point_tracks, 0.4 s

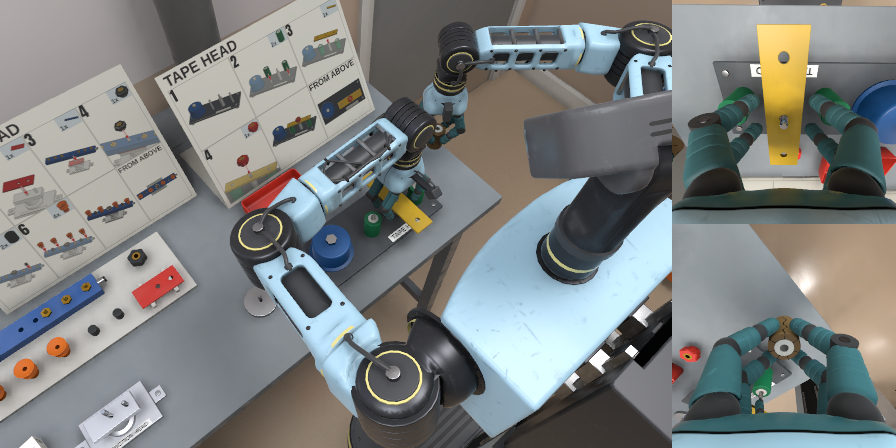R 211 -193 1112, 0 50 87, 100 3 -2, 9, tips 19 -12 131, 19 13 131, -19 13 130, -19 -12 130. L 118 -49 1044, 1 50 86, -77 55 -32, 50, tips 19 33 131, 19 -33 131, -19 -33 131, -19 33 131. Base. Camera 1816, 0 -50 -87
0: (446.3, 89.4, 1.008)
1: (429.0, 130.4, 1.112)
2: (443.1, 130.8, 1.111)
3: (0.019, -0.012, 0.131)
4: (0.019, 0.013, 0.131)
5: (-0.019, 0.013, 0.130)
6: (-0.019, -0.012, 0.130)
10: (401.5, 161.3, 0.940)
11: (382.0, 207.9, 1.033)
12: (408.3, 188.6, 1.055)
13: (0.019, 0.033, 0.131)
14: (0.019, -0.033, 0.131)
15: (-0.019, -0.033, 0.131)
16: (-0.019, 0.033, 0.131)
base: (0.000, 0.000, 0.000)

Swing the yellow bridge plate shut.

0: (446.2, 89.4, 1.008)
1: (431.2, 130.4, 1.112)
2: (440.8, 130.7, 1.111)
3: (0.018, -0.007, 0.128)
4: (0.019, 0.004, 0.127)
5: (-0.019, 0.004, 0.127)
6: (-0.019, -0.003, 0.127)
10: (401.5, 161.3, 0.940)
11: (387.5, 203.8, 1.037)
12: (402.9, 192.5, 1.050)
13: (0.019, 0.019, 0.131)
14: (0.019, -0.018, 0.130)
15: (-0.019, -0.019, 0.130)
16: (-0.019, 0.018, 0.130)
